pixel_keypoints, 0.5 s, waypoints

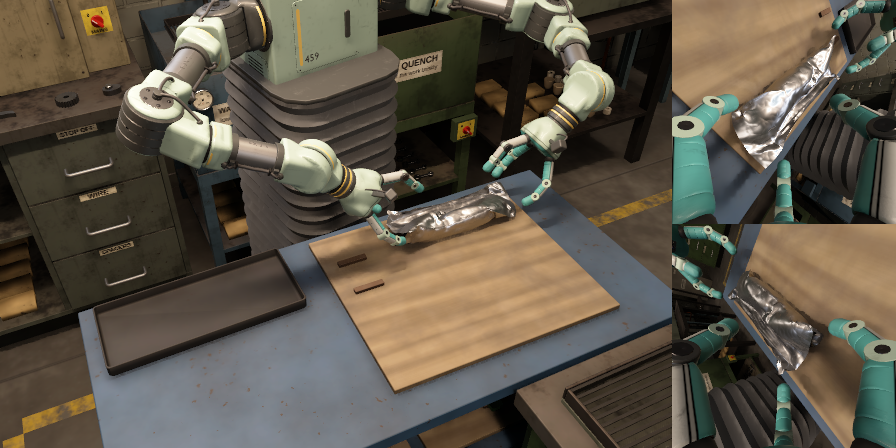R 121 -24 1306, 70 32 64, -60 75 28, 108, tips 0 -62 146, 53 31 146, -54 31 147. L 352 -93 1376, -65 72 24, -66 -37 -65, 109, tips 0 63 147, 54 -31 147, -54 -32 147. Camera 921, -4 -77 -64

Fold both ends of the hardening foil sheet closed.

R529454512589446509553516511t500501500i500500500m500500500 L698379505640419499670463504t500500500i501500500m500500500
